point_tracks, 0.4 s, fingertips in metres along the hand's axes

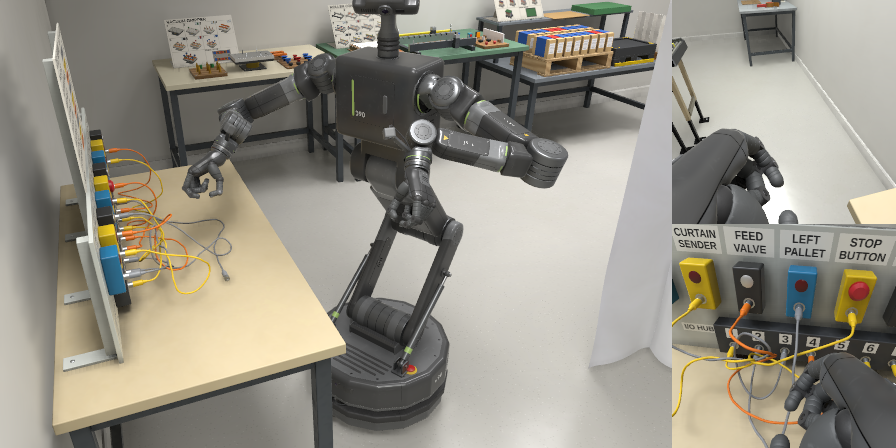R -355 -66 1584, 12 99 -8, -98 11 -17, 12, tips 17 28 106, 17 66 108, 7 44 74, -10 40 66, -21 39 60. L 138 1 1335, -50 85 18, -44 -43 79, 12, tips 17 -28 106, 17 -66 108, 7 -44 74, -10 -40 66, -21 -39 60. Base. Camera 880, -2 -88 -48
0: (199.4, 155.4, 1.594)
1: (210.1, 198.2, 1.587)
2: (198.1, 199.4, 1.581)
3 thumb: (0.017, 0.028, 0.106)
4 index: (0.017, 0.066, 0.108)
5 middle: (0.007, 0.044, 0.074)
6 ring: (-0.010, 0.040, 0.066)
7 little: (-0.021, 0.039, 0.060)
10: (422.8, 178.1, 1.313)
11: (391.7, 220.5, 1.347)
12: (399.0, 226.5, 1.322)
13 thumb: (0.017, -0.028, 0.106)
14 index: (0.017, -0.066, 0.108)
15 middle: (0.007, -0.044, 0.074)
16 ring: (-0.010, -0.040, 0.066)
17 little: (-0.021, -0.039, 0.060)
base: (0.000, 0.000, 0.000)

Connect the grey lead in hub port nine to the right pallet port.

0: (198.8, 155.2, 1.596)
1: (209.6, 197.9, 1.589)
2: (197.5, 199.1, 1.584)
5 middle: (0.007, 0.044, 0.073)
6 ring: (-0.010, 0.041, 0.065)
7 little: (-0.021, 0.039, 0.059)
10: (421.6, 177.1, 1.314)
11: (390.7, 219.6, 1.349)
12: (398.0, 225.5, 1.323)
base: (-0.003, 0.021, 0.043)
